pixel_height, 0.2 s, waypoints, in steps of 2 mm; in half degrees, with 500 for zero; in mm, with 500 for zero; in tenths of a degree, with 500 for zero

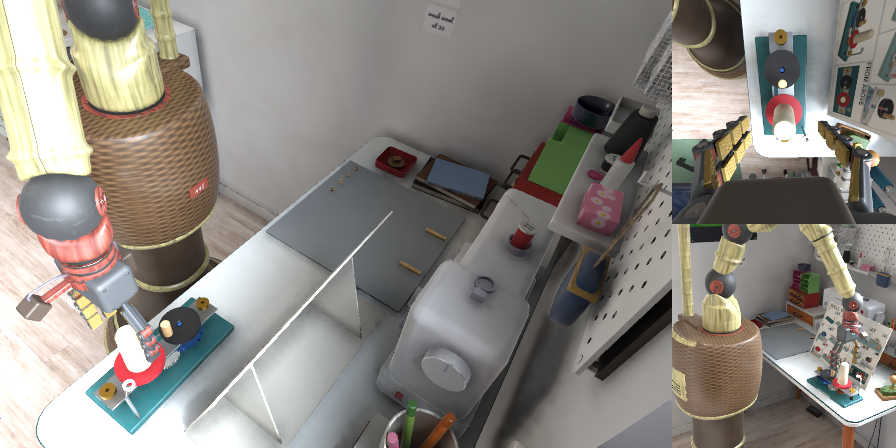R -279 636 358, 0 100 -1, 84 -1 -54, 106. Base. Camera 1542, 6 71 70, 100 -8 0

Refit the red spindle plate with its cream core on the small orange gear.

R112314475501500500526
